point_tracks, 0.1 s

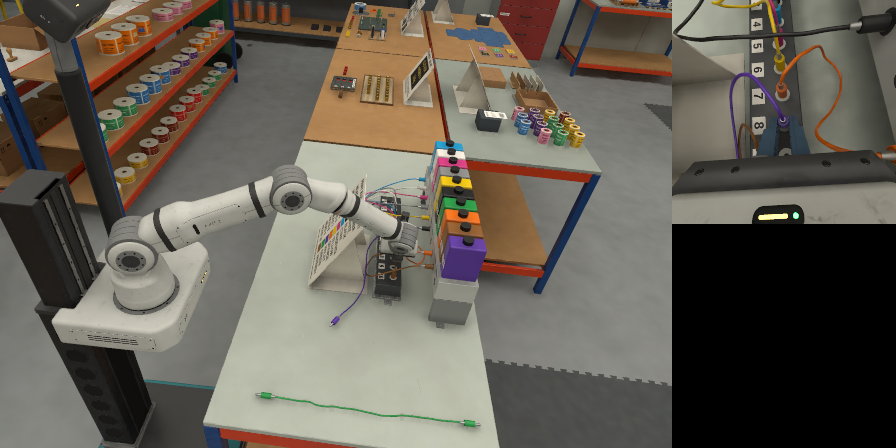R 193 98 1483, 0 28 96, 99 12 -4, 13. Base. Camera 1066, 7 -78 -62
0: (398.3, 244.1, 1.368)
1: (388.5, 252.0, 1.484)
2: (398.6, 253.2, 1.482)
base: (0.000, 0.000, 0.000)

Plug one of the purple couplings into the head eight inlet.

0: (398.2, 245.3, 1.370)
1: (390.3, 253.5, 1.486)
2: (396.5, 254.3, 1.485)
